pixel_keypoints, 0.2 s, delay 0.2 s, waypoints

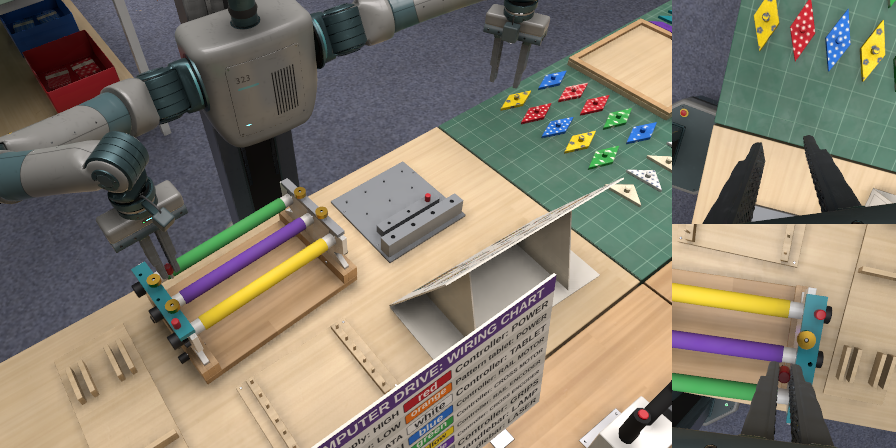R -302 77 1032, 6 65 76, -78 50 -37, 12. L 403 -346 1371, 6 65 76, 86 36 -37, 45. Base. Camera 1902, -6 -65 -76

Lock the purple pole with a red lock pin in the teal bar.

R292522502320580499309589503 L676214501680287500654276500 B500500500
